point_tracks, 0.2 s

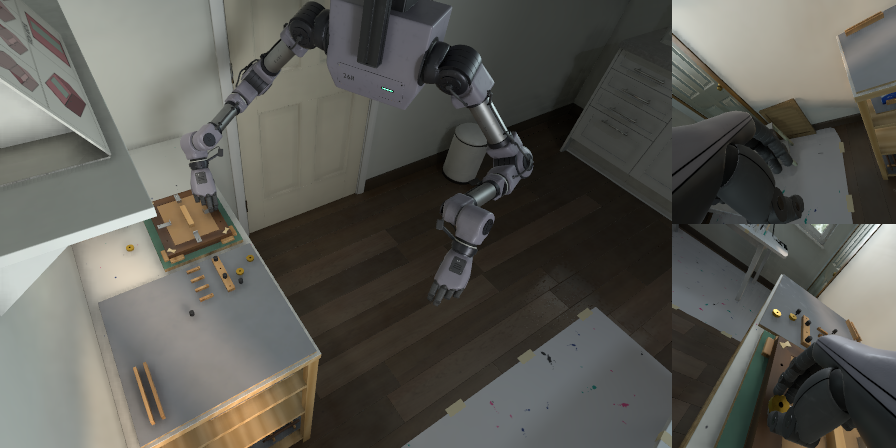R -438 -69 1487, -7 69 72, 36 69 -62, 17, tips 15 31 124, 22 63 125, 5 63 125, -11 40 60, -27 37 55. L 274 185 1140, -9 67 73, 47 -62 63, 34, tips 15 -23 124, 23 -71 125, 5 -71 125, -11 -40 66, -27 -38 60. Base. Camera 1142, 8 -67 -73
0: (206.4, 177.8, 1.400)
1: (210.6, 200.2, 1.499)
2: (212.5, 207.1, 1.476)
3: (0.015, 0.031, 0.124)
4: (0.022, 0.063, 0.125)
5: (0.005, 0.063, 0.125)
6: (-0.011, 0.040, 0.060)
7: (-0.027, 0.037, 0.055)
10: (448.5, 264.3, 1.052)
11: (438.9, 283.8, 1.156)
12: (432.7, 298.1, 1.123)
13: (0.015, -0.023, 0.124)
14: (0.023, -0.071, 0.125)
15: (0.005, -0.071, 0.125)
16: (-0.011, -0.040, 0.066)
17: (-0.027, -0.038, 0.060)
base: (0.000, 0.000, 0.000)

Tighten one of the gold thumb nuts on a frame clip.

0: (206.9, 177.6, 1.403)
1: (212.5, 201.5, 1.496)
2: (210.7, 205.8, 1.481)
3: (0.016, 0.040, 0.122)
4: (0.021, 0.055, 0.123)
5: (0.005, 0.058, 0.123)
6: (-0.011, 0.041, 0.057)
7: (-0.027, 0.038, 0.053)
10: (448.3, 264.3, 1.051)
11: (438.8, 283.8, 1.156)
12: (432.5, 298.2, 1.122)
15: (0.005, -0.071, 0.124)
17: (-0.027, -0.038, 0.059)
